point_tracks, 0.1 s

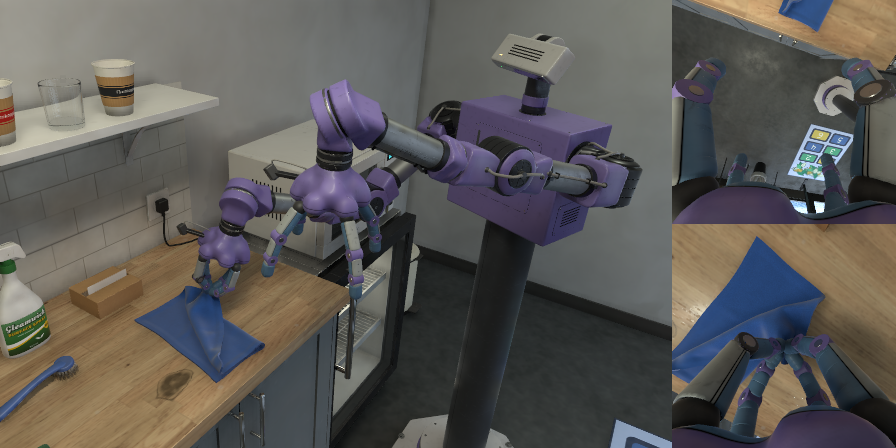R -320 164 1385, -36 83 42, 63 -11 77, 3, tips 0 -8 175, 8 3 175, 1 15 173, -12 -2 173. L -21 58 983, -10 87 49, -49 -47 74, 195, tips 0 110 179, 110 0 179, 0 -110 179, -110 0 179. Camera 1772, 5 -89 -45
0: (222.6, 249.1, 1.334)
1: (205.8, 288.2, 1.376)
2: (213.2, 286.3, 1.394)
3: (0.000, -0.008, 0.175)
4: (0.008, 0.003, 0.175)
5: (0.001, 0.015, 0.173)
6: (-0.012, -0.002, 0.173)
10: (329.4, 195.7, 0.925)
11: (297.4, 226.8, 1.063)
12: (353.9, 287.8, 0.904)
13: (0.000, 0.110, 0.179)
14: (0.110, 0.000, 0.179)
15: (0.000, -0.110, 0.179)
16: (-0.110, 0.000, 0.179)

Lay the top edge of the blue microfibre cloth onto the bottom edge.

0: (216.9, 247.1, 1.323)
1: (198.9, 286.7, 1.361)
2: (204.6, 284.8, 1.378)
3: (0.000, 0.009, 0.162)
4: (-0.018, 0.000, 0.154)
5: (0.000, -0.008, 0.157)
6: (0.009, 0.000, 0.157)
10: (329.5, 195.7, 0.925)
11: (297.5, 226.7, 1.063)
12: (354.1, 287.8, 0.904)
